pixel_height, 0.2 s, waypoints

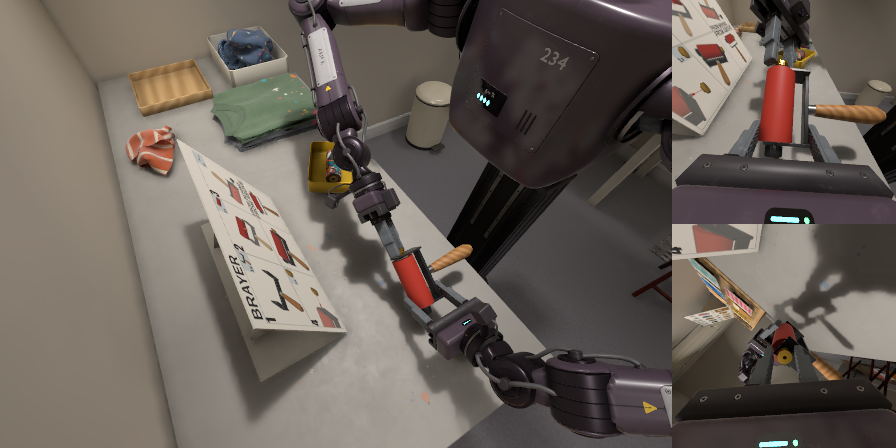R 126 534 325, 42 50 -76, 40 65 65, 29. L 185 588 249, -44 42 79, 87 0 49, 65. Camera 669, 1 81 58, 100 -1 0

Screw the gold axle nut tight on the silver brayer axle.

R395248134477473541500 L424295082501500500460
